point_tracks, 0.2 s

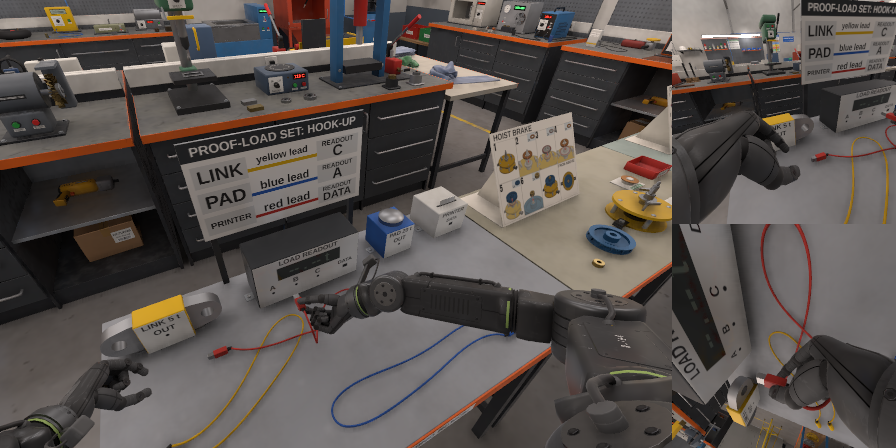R -69 173 686, -99 -10 12, -1 79 62, 3, tips 14 27 104, 13 48 105, 5 37 56, -8 35 50, -18 34 45. L -310 254 520, 48 35 81, 48 67 -57, 11, tips 13 -22 104, 13 -56 105, 5 -36 63, -8 -33 56, -18 -33 50. Base. Head -29 38. Camera 1510, 1 -79 -62
0: (358.7, 312.4, 0.672)
1: (301.9, 301.4, 0.679)
2: (302.5, 308.2, 0.693)
3: (0.014, 0.027, 0.104)
4: (0.013, 0.048, 0.105)
5: (0.005, 0.037, 0.056)
6: (-0.008, 0.035, 0.050)
7: (-0.018, 0.034, 0.045)
10: (53.7, 385.2, 0.423)
11: (143.0, 390.7, 0.511)
12: (140.4, 372.2, 0.529)
13: (0.013, -0.022, 0.104)
14: (0.013, -0.056, 0.105)
15: (0.005, -0.036, 0.063)
16: (-0.008, -0.033, 0.056)
17: (-0.018, -0.033, 0.050)
base: (0.000, 0.000, 0.000)
head: (-0.509, 0.665)

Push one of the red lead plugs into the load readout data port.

0: (359.5, 312.1, 0.673)
1: (302.8, 301.7, 0.681)
2: (303.3, 307.6, 0.693)
3: (0.014, 0.032, 0.103)
4: (0.014, 0.043, 0.104)
6: (-0.008, 0.035, 0.049)
7: (-0.017, 0.034, 0.044)
10: (55.7, 384.2, 0.424)
11: (144.5, 389.8, 0.512)
12: (141.8, 371.6, 0.530)
17: (-0.018, -0.033, 0.051)
base: (-0.001, -0.032, 0.000)
